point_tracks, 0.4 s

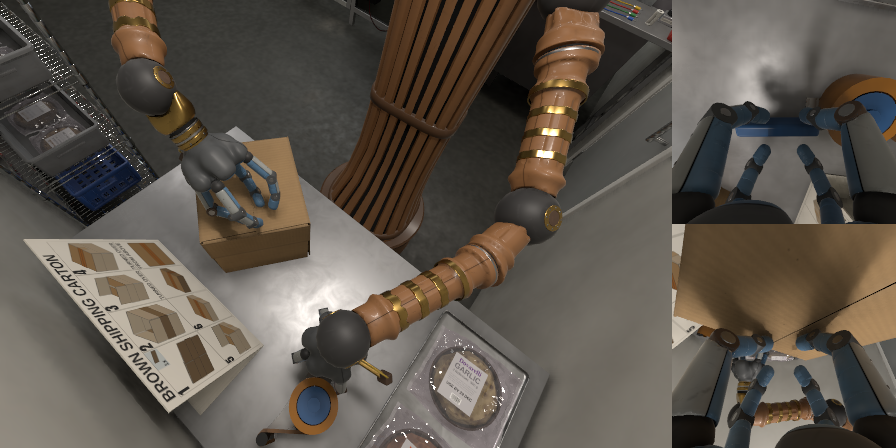R -171 -30 647, 45 66 61, 88 -44 -18, 50, tips 0 -34 178, 36 1 179, 0 36 179, -36 0 179. L -14 295 705, -9 44 90, 24 88 -41, 66, tips 0 43 178, 41 0 178, 0 -43 178, -43 0 178. Base. Camera 1700, 9 -44 -89
0: (217.4, 166.1, 0.574)
1: (242.2, 216.3, 0.653)
2: (269.4, 201.7, 0.641)
3: (0.000, -0.034, 0.178)
4: (0.036, 0.001, 0.179)
5: (0.000, 0.036, 0.179)
6: (-0.036, 0.000, 0.179)
10: (333.4, 345.0, 0.598)
11: (333.6, 368.6, 0.688)
12: (325.0, 329.9, 0.723)
13: (0.000, 0.043, 0.178)
14: (0.041, 0.000, 0.178)
15: (0.000, -0.043, 0.178)
16: (-0.043, 0.000, 0.178)
base: (0.000, 0.000, 0.000)

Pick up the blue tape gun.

0: (218.3, 169.8, 0.584)
1: (239.6, 220.6, 0.665)
2: (272.9, 202.8, 0.649)
3: (0.000, -0.051, 0.183)
4: (0.053, -0.004, 0.183)
6: (-0.035, 0.000, 0.179)
10: (332.7, 345.8, 0.620)
11: (332.3, 365.9, 0.712)
12: (325.1, 333.8, 0.742)
13: (0.000, 0.035, 0.177)
14: (0.031, 0.000, 0.176)
15: (0.000, -0.032, 0.175)
16: (-0.032, 0.000, 0.175)
